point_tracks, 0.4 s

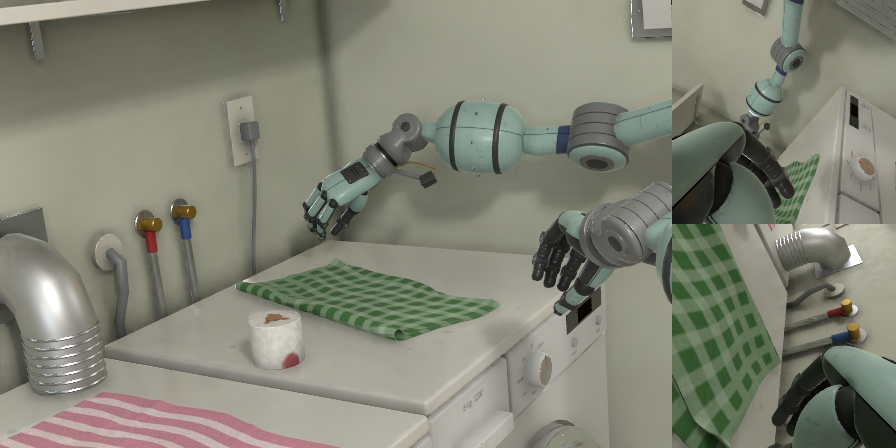R -12 11 1782, -33 73 59, -79 13 -59, 16, tips 15 31 125, 21 63 125, 4 62 125, -13 63 122. L 256 77 1161, -30 72 63, -11 63 -77, 25, tips 15 -27 124, 21 -67 125, 4 -66 125, -13 -67 122. Camera 501, -10 -97 -24
0: (351.3, 177.0, 1.710)
1: (336.2, 228.0, 1.792)
2: (319.6, 230.7, 1.771)
3: (0.015, 0.031, 0.125)
4: (0.021, 0.063, 0.125)
5: (0.004, 0.062, 0.125)
6: (-0.013, 0.063, 0.122)
10: (610.3, 214.5, 1.086)
11: (561.9, 304.5, 1.144)
12: (559.6, 277.9, 1.179)
13: (0.015, -0.027, 0.124)
14: (0.021, -0.067, 0.125)
15: (0.004, -0.066, 0.125)
16: (-0.013, -0.067, 0.122)

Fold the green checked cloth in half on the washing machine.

0: (365.7, 197.0, 1.735)
1: (340.6, 247.9, 1.808)
2: (322.8, 246.1, 1.783)
3: (0.015, 0.029, 0.125)
4: (0.021, 0.064, 0.125)
5: (0.004, 0.064, 0.125)
6: (-0.013, 0.065, 0.122)
10: (610.0, 214.4, 1.087)
11: (561.7, 304.4, 1.145)
12: (559.4, 277.8, 1.179)
15: (0.004, -0.067, 0.125)
